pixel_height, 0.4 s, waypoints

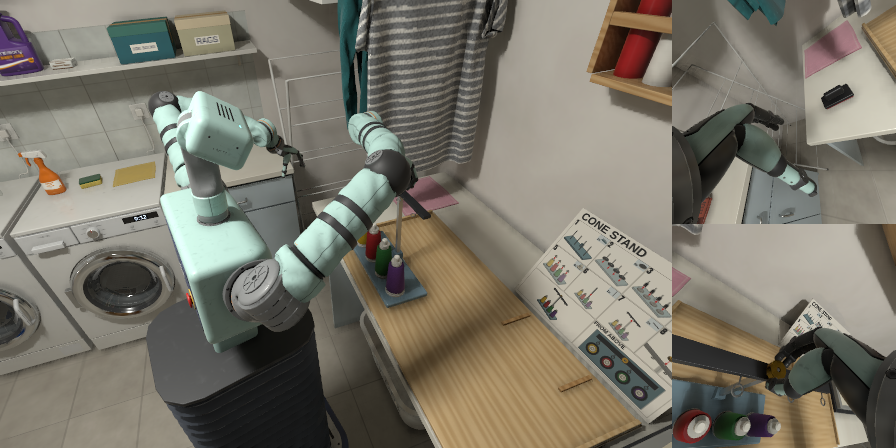R 153 544 891, 0 100 0, 99 0 -12, 25, tips 12 20 105, 20 58 105, 5 58 106. L -194 634 1181, 0 100 -1, -63 -1 -77, 81, tips 13 10 103, 18 -89 104, 3 -90 105. Base. Camera 861, -3 60 80, 100 6 0

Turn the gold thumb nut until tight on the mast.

R400184317501407501508t500496500i500504500m500504500 L292169227500500500500t500500500 B500500500
